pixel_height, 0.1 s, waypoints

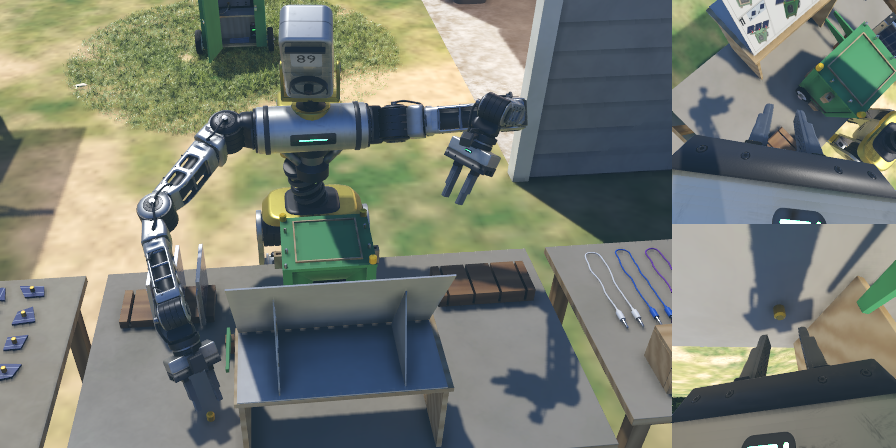R -287 1275 1031, 33 83 -46, 81 0 58, 40. L 262 926 1322, -38 86 -33, -65 0 76, 30. Base. Camera 1334, 0 61 80, 100 0 0

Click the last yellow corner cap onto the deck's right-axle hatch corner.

R208402055500500500500 L453194408500499500500 B500500500
